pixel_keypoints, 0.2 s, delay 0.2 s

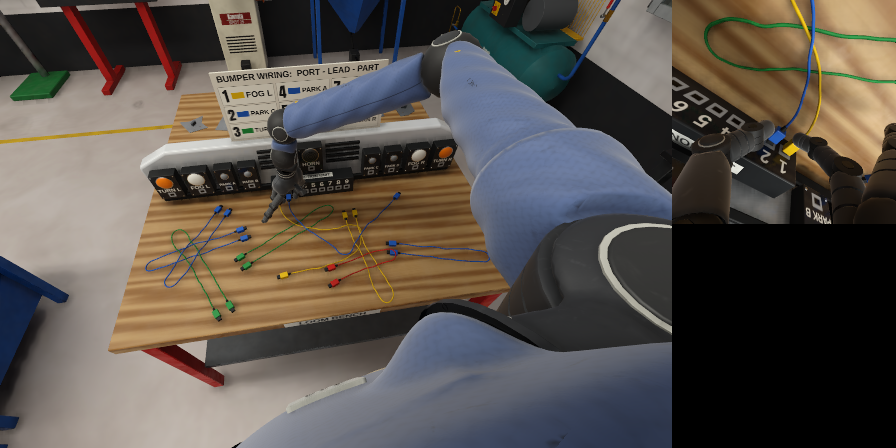R -170 -95 1107, -7 40 92, -74 60 -32, 76, tips 0 -24 177, 15 126 155, -15 23 178. Base. Head -30 53. Camera 1749, 0 -60 -80

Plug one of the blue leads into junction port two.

R444442498464459492437473506t500500500i500500500m500500500 B500500500
